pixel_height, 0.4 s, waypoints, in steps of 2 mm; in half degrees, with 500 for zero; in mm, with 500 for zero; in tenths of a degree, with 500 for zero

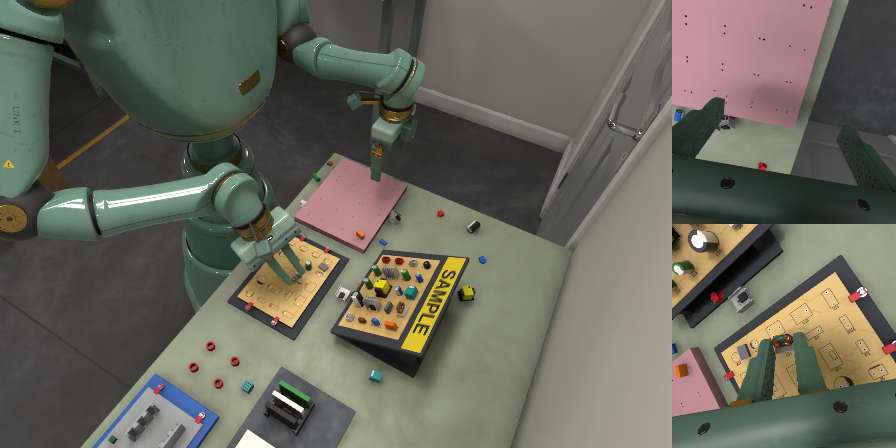R -71 724 453, 45 87 -19, -74 24 -62, 19. L 124 688 726, 0 100 0, 51 0 86, 110. Base. Camera 1585, 1 79 62, 100 -1 0

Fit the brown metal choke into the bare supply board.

R292278430474487489496 L388158449
